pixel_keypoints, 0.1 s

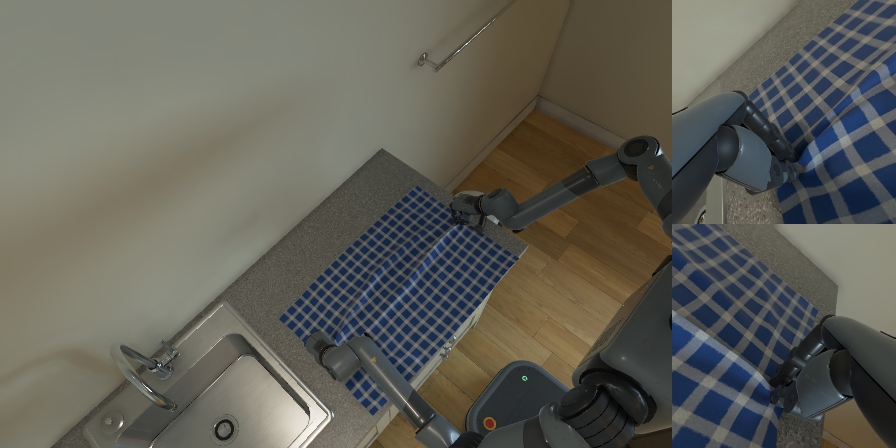R 404 -12 1528, 10 51 86, -70 -58 42, 0, tips 16 37 123, 24 49 124, 6 50 124, -13 47 121. L -29 367 1360, 11 49 86, 70 58 -42, 0, tips 15 -37 124, 24 -49 125, 6 -50 124, -13 -48 121. Camera 2276, -11 -50 -86

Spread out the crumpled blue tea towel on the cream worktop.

R624457496622491496617485496t506533484i498481490m500492496r500500500 L480664494489685494484678494t507464482i498521489m500509495r499499500
